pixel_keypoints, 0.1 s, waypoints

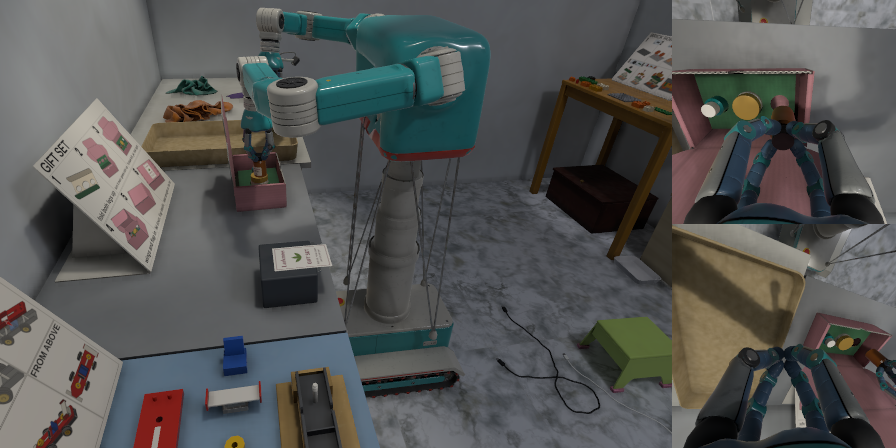R -213 -411 1367, -8 93 36, -29 32 -90, 5, tips 0 -9 123, 9 0 123, 0 9 123, -9 0 124. L -201 -183 1139, -2 85 53, 85 29 -44, 18, tips 0 13 122, 14 0 122, 0 -19 122, -17 0 123. Base. Camera 1365, 3 -84 -54

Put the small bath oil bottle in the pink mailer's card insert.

R433246499434306502430306496t500500500i500500500m500500500r500500500 L419344517426410519419407513t501490495i487498493m504517491r517497491 B501500500
